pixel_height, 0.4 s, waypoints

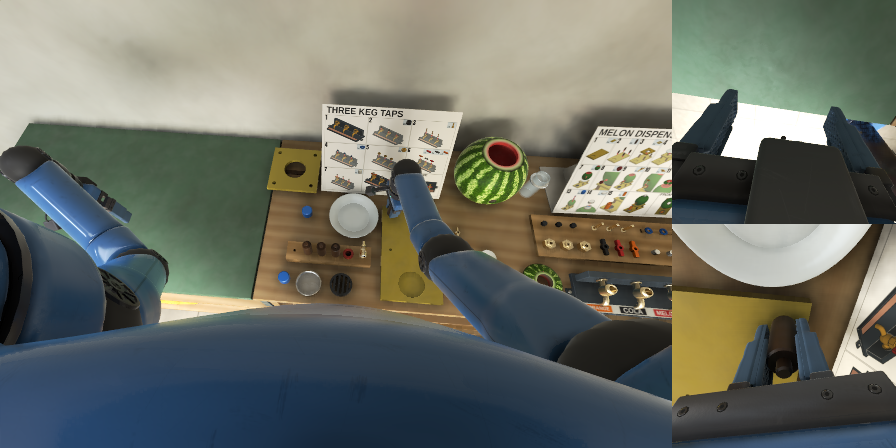R 189 910 455, 0 100 1, -20 0 98, 27. L -601 717 343, 0 100 0, 100 0 -9, 94. Base. Camera 954, 0 91 40, 100 0 0

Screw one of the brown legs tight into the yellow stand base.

R391209044501502501515 L105214238 B500500500
